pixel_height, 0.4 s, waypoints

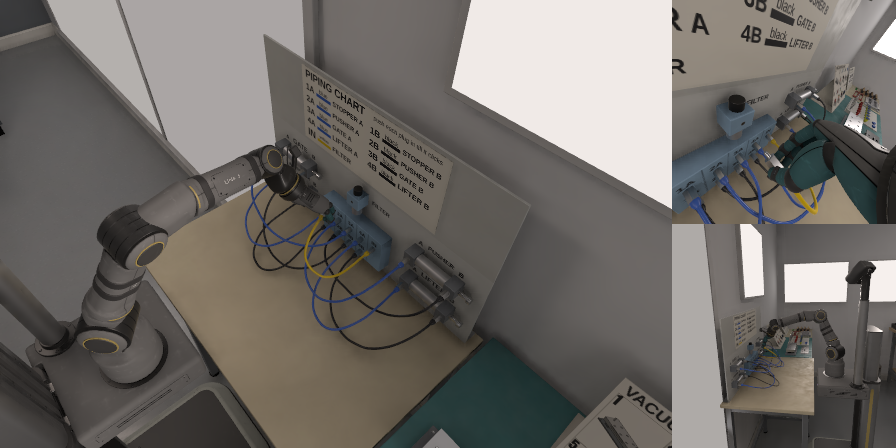R -26 822 749, 14 92 35, 83 8 -55, 8, tips 13 29 104, 18 50 105, 3 49 105. Base. Camera 1058, 0 75 66, 100 -1 0

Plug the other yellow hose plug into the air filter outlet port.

R334210232503529498492t502521491i499487495m501492496 B500500500
